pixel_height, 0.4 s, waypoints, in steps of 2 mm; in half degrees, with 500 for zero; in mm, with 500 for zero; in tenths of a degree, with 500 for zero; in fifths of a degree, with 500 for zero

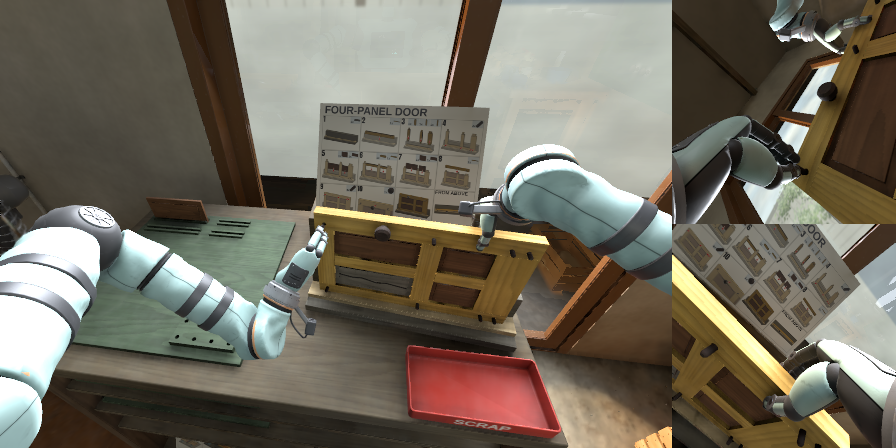R 260 366 407, 0 100 0, 25 0 97, 17, tips 13 22 105, 20 51 105, 6 52 105. L -37 373 428, 25 0 97, -42 90 11, 0, tips 13 -31 104, 20 -43 105, 6 -46 105. Base. Head 14 36. Camera 1459, -1 63 78, 100 1 0

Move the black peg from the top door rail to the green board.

R479238547500500500486t501518495i499491497m499492497 L303256538490495498499t500497499i500501499m500503499 B500500500
